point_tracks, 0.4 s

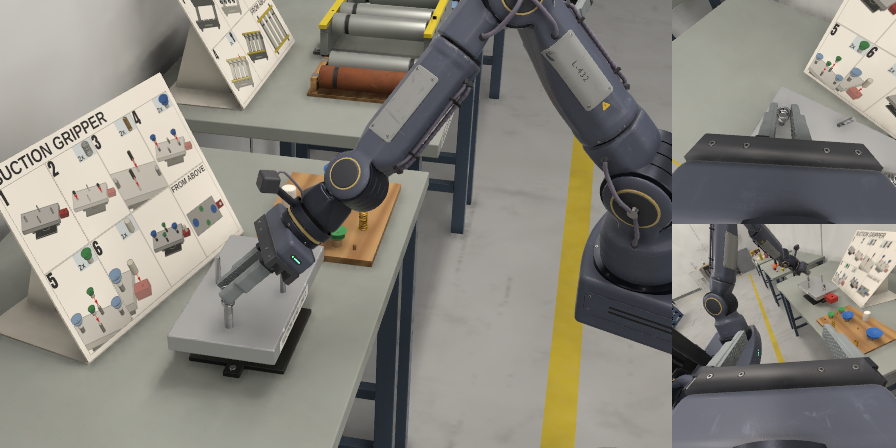R 346 -347 1906, -43 65 -62, -85 -7 52, 110. L -142 85 1487, -76 63 19, -19 -48 85, 18. Camera 951, 1 -87 -49
0: (560.2, -17.4, 1.981)
1: (575.3, 18.4, 1.873)
2: (503.0, 20.0, 1.940)
10: (295.9, 230.4, 1.464)
11: (226.6, 279.4, 1.503)
12: (229.7, 294.6, 1.471)

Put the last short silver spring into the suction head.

0: (560.2, -17.4, 1.981)
1: (575.2, 18.5, 1.873)
2: (502.9, 20.0, 1.940)
10: (296.4, 237.1, 1.470)
11: (227.7, 287.4, 1.505)
12: (230.1, 299.5, 1.479)
